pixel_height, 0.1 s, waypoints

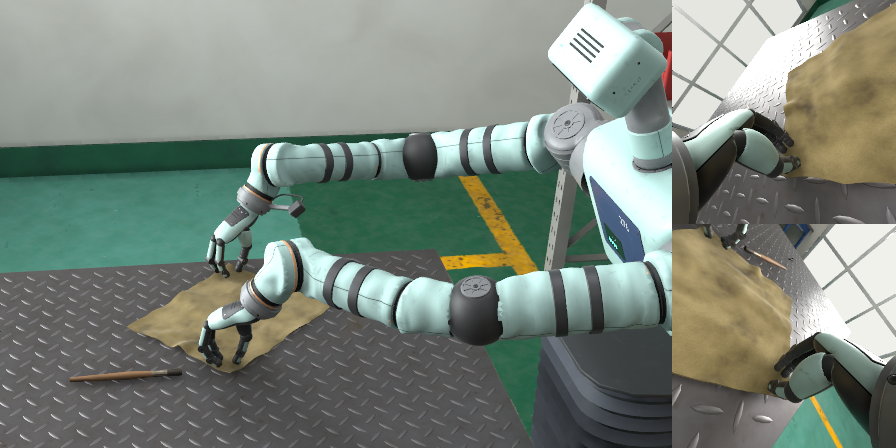R -159 901 1494, 0 100 0, -85 0 -53, 13, tips 12 27 104, 18 52 105, 3 53 105. L -141 901 1230, 0 100 1, 100 0 -3, 14, tips 13 -26 104, 18 -53 105, 4 -53 105. Camera 913, 1 47 88, 100 -3 0

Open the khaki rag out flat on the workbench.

R237270009501500499490t501508498i500494498m500498499 L227359009500505500501t500500500i500499500m500498502
